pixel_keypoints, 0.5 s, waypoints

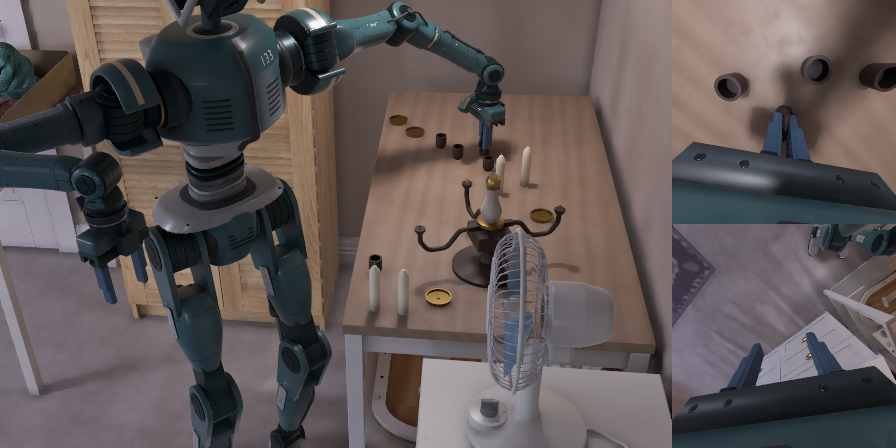R -355 104 1442, 10 86 49, 58 -45 68, 60. L 402 -218 2304, 3 84 54, -38 -49 78, 7. Base. Camera 1940, -3 -84 -54

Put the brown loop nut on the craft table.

R275499500 L649320501645378500648382502 B500500500
